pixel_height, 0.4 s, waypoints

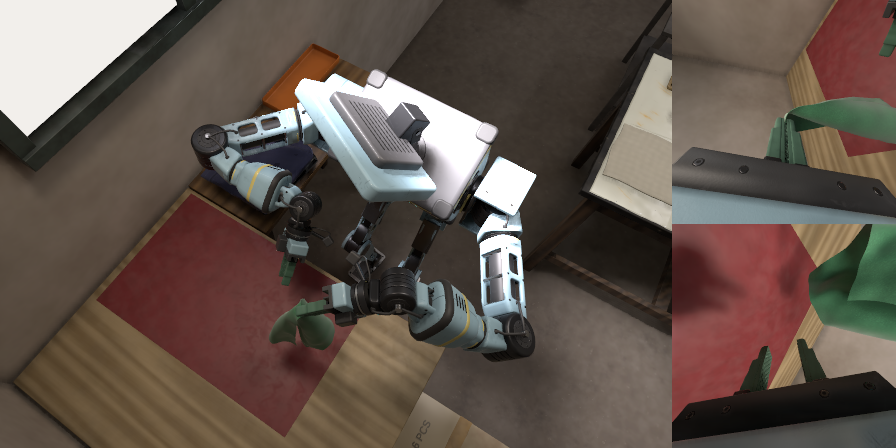R -142 1193 419, -30 67 -68, 26 -63 -74, 37. L -71 951 258, -90 42 -8, 42 91 3, 2. Base. Camera 1364, 0 90 44, 100 0 0

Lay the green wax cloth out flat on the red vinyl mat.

R290281170493476520505 L302311418499517500499 B500500500
